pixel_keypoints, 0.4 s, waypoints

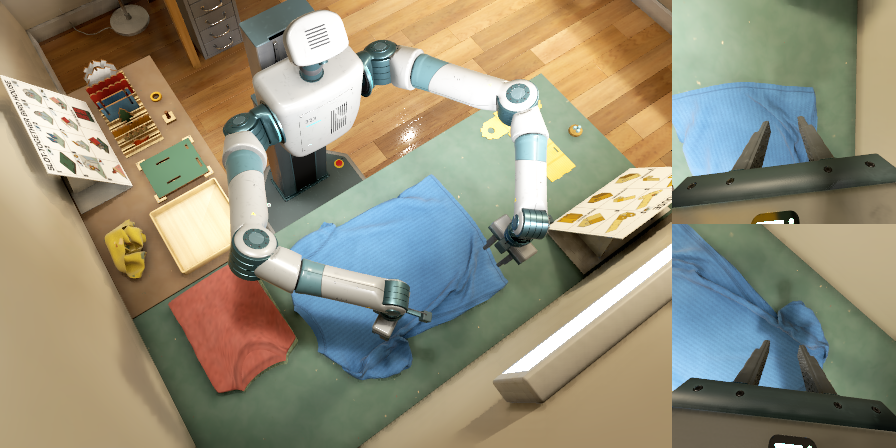R 150 290 1276, 7 47 88, -48 79 -38, 52. L 474 91 1354, -2 35 94, 55 79 -29, 51. Base. Camera 1452, 1 -35 -94

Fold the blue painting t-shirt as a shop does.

R565655529570667519553684528 L679547529671576528658551526 B500500500
